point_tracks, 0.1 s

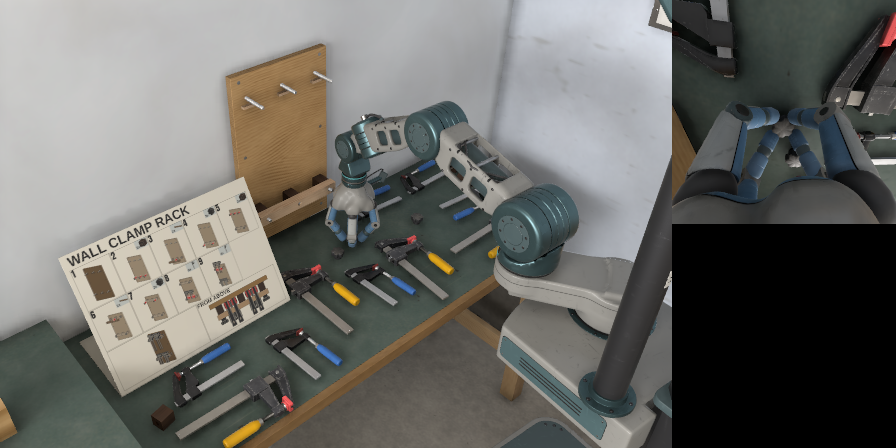R 42 28 1754, 0 80 60, -7 60 -80, 25, tips 0 -22 157, 20 0 157, 0 22 158, -24 0 157. Base. Camera 1119, 0 -79 -61
0: (352.7, 194.6, 1.682)
1: (352.2, 228.6, 1.772)
2: (351.4, 239.7, 1.736)
3: (0.000, -0.022, 0.157)
4: (0.020, 0.000, 0.157)
5: (0.000, 0.022, 0.158)
6: (-0.024, 0.000, 0.157)
base: (0.000, 0.000, 0.000)

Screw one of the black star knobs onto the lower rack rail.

0: (352.7, 194.6, 1.682)
1: (352.0, 230.6, 1.765)
2: (351.5, 237.7, 1.742)
3: (0.000, -0.013, 0.153)
4: (0.008, 0.000, 0.151)
5: (0.000, 0.008, 0.151)
6: (-0.010, 0.000, 0.151)
